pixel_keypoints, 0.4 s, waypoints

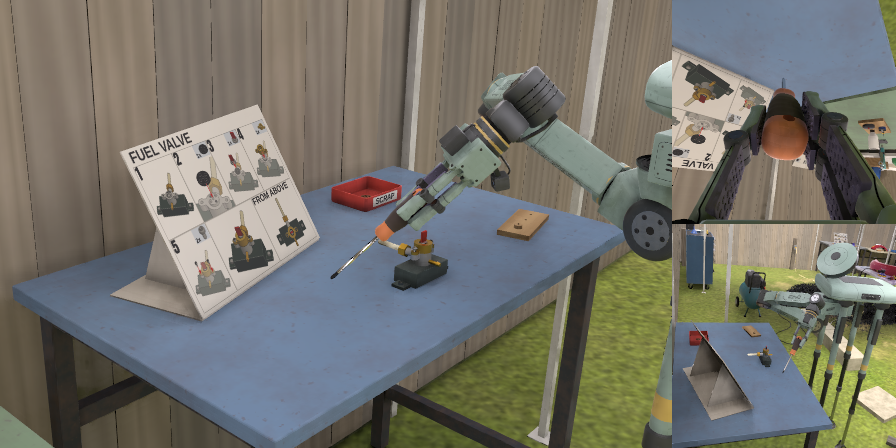R 117 -26 1273, -72 66 22, 15 45 -88, 32. Base. Camera 631, 3 -94 -35

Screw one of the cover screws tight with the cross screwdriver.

R612300561581397557586404580 B500500500
